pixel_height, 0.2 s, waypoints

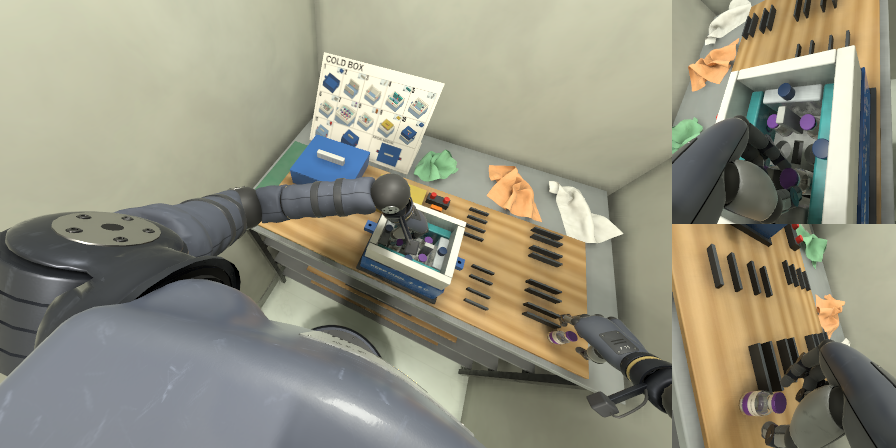R 548 609 50, 33 94 7, -19 0 98, 27, tips 15 18 125, 15 75 125, 7 43 74, -10 41 66, -22 39 59. L 167 567 274, -19 98 -2, -96 -19 -21, 8, tips 15 -30 125, 15 -62 125, 7 -45 63, -10 -42 56, -22 -41 51. Base. Camera 684, 0 87 50, 100 0 0

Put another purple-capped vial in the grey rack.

R572335075500500500501t499499500i500500500m500500500r500500499l501500499 L399241113500500500492t502486496i502514495m500500500r500500500l501501501 B500500500
